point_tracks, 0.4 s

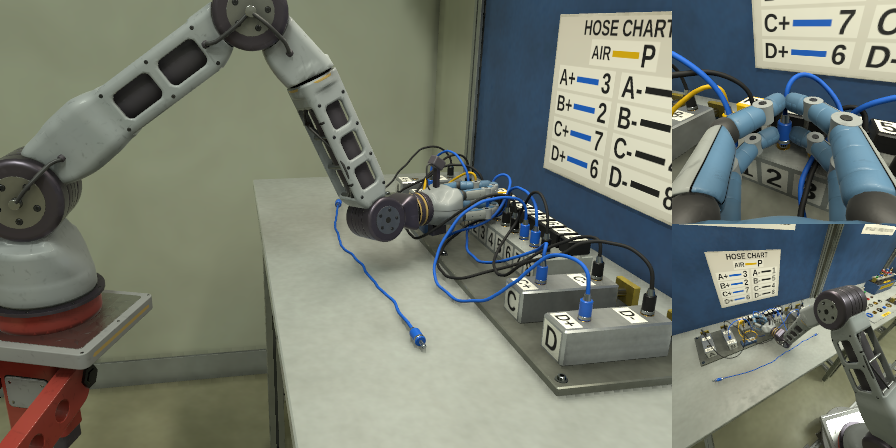R 283 -53 1131, 86 -17 47, 50 21 -84, 0, tips 19 -5 147, 18 8 147, -18 12 146, -18 -13 146. Base. Camera 402, 0 -95 -32
0: (435.6, 204.7, 1.074)
1: (482.1, 194.0, 1.139)
2: (489.7, 195.9, 1.122)
3: (0.019, -0.005, 0.147)
4: (0.018, 0.008, 0.147)
5: (-0.018, 0.012, 0.146)
6: (-0.018, -0.013, 0.146)
base: (0.000, 0.000, 0.000)

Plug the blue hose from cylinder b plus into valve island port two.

0: (434.9, 210.0, 1.077)
1: (481.3, 199.4, 1.142)
2: (488.9, 201.3, 1.125)
3: (0.019, 0.020, 0.131)
4: (0.018, -0.028, 0.122)
5: (-0.018, -0.021, 0.126)
6: (-0.018, 0.021, 0.125)
